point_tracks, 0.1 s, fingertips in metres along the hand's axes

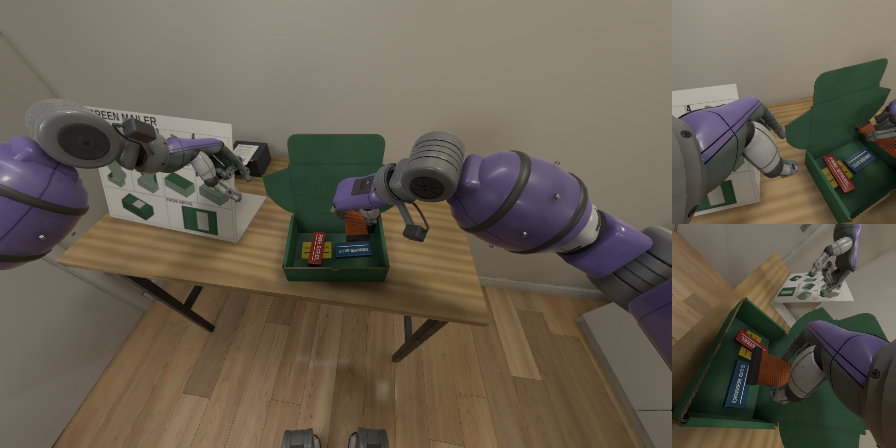R 40 -12 487, 9 36 93, -96 -21 18, 29, tips 15 16 124, 15 76 125, 7 45 63, -10 43 56. L -193 -78 454, 50 59 64, -12 77 -62, 26, tips 15 -18 124, 15 -75 125, 6 -44 74, -10 -40 66. Base. Head 0 50. Camera 1308, 0 -64 -76
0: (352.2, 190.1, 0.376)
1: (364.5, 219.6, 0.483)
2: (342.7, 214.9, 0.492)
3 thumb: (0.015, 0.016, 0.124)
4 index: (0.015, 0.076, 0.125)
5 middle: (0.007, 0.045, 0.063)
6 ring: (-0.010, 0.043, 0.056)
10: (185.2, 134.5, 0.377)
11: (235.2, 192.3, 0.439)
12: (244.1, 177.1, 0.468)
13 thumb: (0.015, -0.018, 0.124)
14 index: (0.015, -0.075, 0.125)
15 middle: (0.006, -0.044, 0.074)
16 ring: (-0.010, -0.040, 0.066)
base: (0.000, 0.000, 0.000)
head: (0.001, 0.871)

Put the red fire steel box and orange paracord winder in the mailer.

0: (349.8, 198.9, 0.397)
1: (359.7, 225.2, 0.504)
2: (345.4, 221.4, 0.512)
3 thumb: (0.015, 0.033, 0.121)
4 index: (0.017, 0.058, 0.122)
10: (173.8, 132.0, 0.374)
11: (230.9, 186.7, 0.437)
12: (237.2, 172.1, 0.467)
13 thumb: (0.015, -0.019, 0.124)
15 middle: (0.006, -0.044, 0.075)
